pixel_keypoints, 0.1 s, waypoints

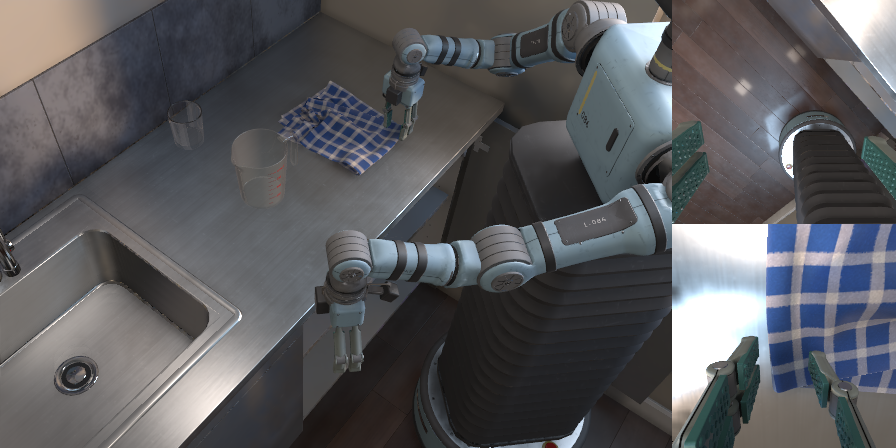R 148 -240 1645, -5 62 78, -79 -50 35, 42. L 10 191 1172, -4 62 78, -12 -78 62, 120. Camera 2090, 4 -62 -78

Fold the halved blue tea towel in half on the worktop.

R568301505569365506551350504 L508607500
